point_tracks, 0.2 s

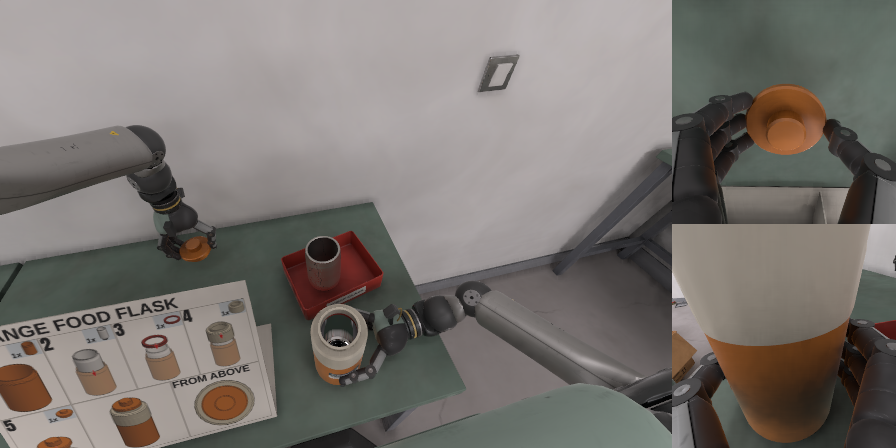R 4 258 574, -95 27 -13, -29 -70 65, 94, tips 0 -59 145, 23 52 147, 0 53 147, -23 53 147. L -376 59 732, 0 68 73, 99 -13 11, 73, tips 0 48 145, 23 -38 146, 0 -43 147, -23 -37 147. Base. Camera 660, 0 -68 -73
0: (390.8, 329.1, 0.590)
1: (345.9, 377.0, 0.537)
2: (329.5, 322.0, 0.612)
3: (0.000, -0.059, 0.145)
4: (0.023, 0.052, 0.147)
5: (0.000, 0.053, 0.147)
6: (-0.023, 0.053, 0.147)
10: (172.9, 213.1, 0.644)
11: (210.9, 242.8, 0.737)
12: (173.9, 247.7, 0.727)
13: (0.000, 0.048, 0.145)
14: (0.023, -0.038, 0.146)
15: (0.000, -0.043, 0.147)
16: (-0.023, -0.037, 0.147)
base: (0.000, 0.000, 0.000)

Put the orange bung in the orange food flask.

0: (391.0, 329.0, 0.590)
1: (344.8, 372.8, 0.542)
2: (330.6, 325.0, 0.607)
3: (0.000, -0.024, 0.144)
4: (0.023, 0.036, 0.147)
5: (0.000, 0.035, 0.147)
6: (-0.023, 0.035, 0.147)
10: (186.6, 208.8, 0.625)
11: (220.7, 240.6, 0.717)
12: (189.2, 244.2, 0.709)
13: (0.000, 0.027, 0.143)
14: (0.023, -0.029, 0.145)
15: (0.000, -0.027, 0.145)
16: (-0.023, -0.026, 0.145)
